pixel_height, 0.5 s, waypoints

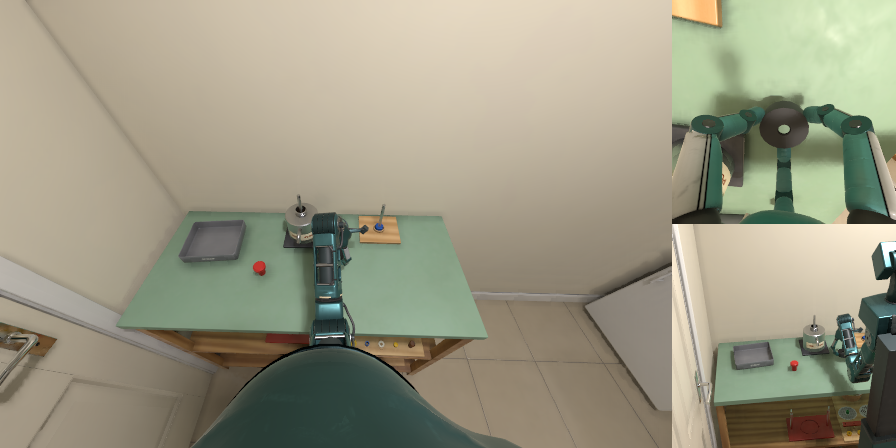R 0 661 436, 0 100 0, -35 0 -94, 50, tips 0 -34 152, 29 17 152, -27 16 151. Base. Camera 714, 0 75 66, 100 0 0

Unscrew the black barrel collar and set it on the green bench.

R335260017500501500501t500499500i501500500m499500500 B500500500
